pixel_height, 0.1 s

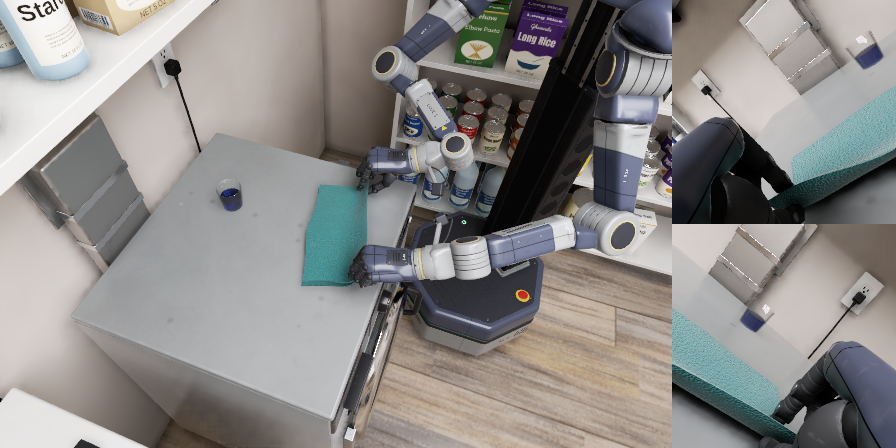R 57 815 751, -54 84 4, -84 -54 7, 5, tips 17 26 124, 18 46 124, 6 45 63, -10 43 56, -22 42 51. L 38 815 502, -54 84 4, 84 54 -7, 0, tips 15 -35 124, 17 -53 126, 6 -45 63, -10 -43 56, -22 -42 51. Camera 845, 0 79 62, 100 0 0

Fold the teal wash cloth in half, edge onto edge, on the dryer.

R366181044499500494511t498496501i497524503m500497509r500498506l501498505 L361272040500500495514t500512500i499482499m500503509r500502508l501503506
